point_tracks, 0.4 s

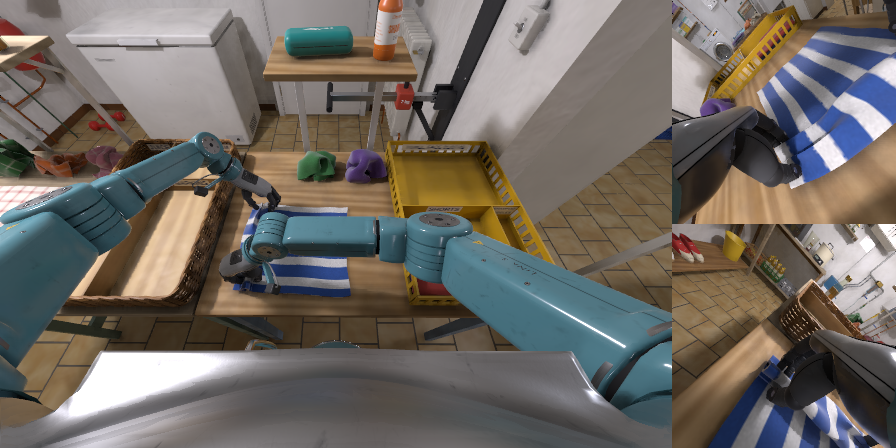R -223 139 570, -2 54 84, -100 -1 -1, 28, tips 15 26 125, 21 68 125, 4 68 125. L -223 -52 692, -7 54 84, -100 -4 -6, 29, tips 15 -25 124, 21 -69 126, 4 -68 126. Base. Head 0 57. Camera 580, 0 -54 -84
0: (229.3, 258.5, 0.469)
1: (256.6, 277.8, 0.570)
2: (237.7, 277.6, 0.569)
3: (0.015, 0.026, 0.125)
4: (0.021, 0.068, 0.125)
5: (0.004, 0.068, 0.125)
10: (253.5, 178.7, 0.591)
11: (254.7, 205.7, 0.691)
12: (270.7, 206.4, 0.694)
13: (0.015, -0.025, 0.124)
14: (0.021, -0.069, 0.126)
15: (0.004, -0.068, 0.126)
base: (0.000, 0.000, 0.000)
head: (0.001, 1.000)

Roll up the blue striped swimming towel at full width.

0: (219.3, 258.1, 0.466)
1: (258.2, 276.8, 0.562)
2: (236.3, 277.9, 0.570)
3: (0.015, 0.019, 0.125)
4: (0.021, 0.075, 0.125)
5: (0.004, 0.075, 0.125)
10: (244.1, 177.8, 0.588)
11: (253.8, 206.0, 0.692)
12: (271.9, 204.5, 0.685)
13: (0.015, -0.020, 0.124)
14: (0.021, -0.075, 0.126)
15: (0.004, -0.074, 0.126)
